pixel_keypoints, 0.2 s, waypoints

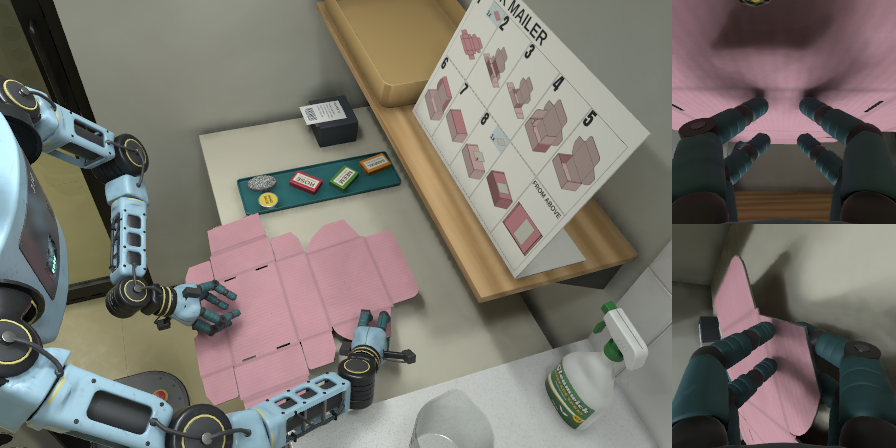R 87 212 1186, 24 -28 93, 2 96 29, 13, tips 19 -15 131, 19 14 130, -19 13 130, -19 -14 130. L -233 184 1228, 75 20 63, -29 -75 59, 25, tips 19 20 131, 19 -21 131, -19 -20 131, -19 20 131. Base. Camera 1906, 6 -63 -78

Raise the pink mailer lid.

R530692500540643502541656499t500506497i500491496m500492496r500509496 L352605492400601494405631491t500501499m500500500r500500500 B500500501
